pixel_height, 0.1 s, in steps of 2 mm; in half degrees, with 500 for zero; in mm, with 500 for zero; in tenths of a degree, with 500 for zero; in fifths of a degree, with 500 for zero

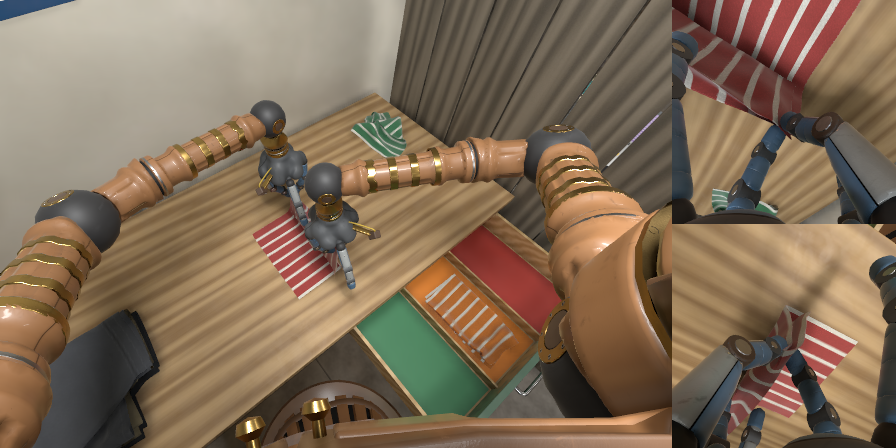R -1 783 431, 7 100 5, -93 8 -35, 0, tips 0 -9 179, 115 0 177, 1 11 180, -115 0 177. L -135 785 622, 7 100 5, -92 9 -38, 0, tips 0 8 179, 115 0 177, -1 -12 179, -115 0 177. Base. Head -15 57. Camera 1739, 0 84 54, 100 0 0

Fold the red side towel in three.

R338244472499500501501t500509495m499486492r500500500 L294190471499499502499t500491495i500500500m501513493r500500500 B500500500
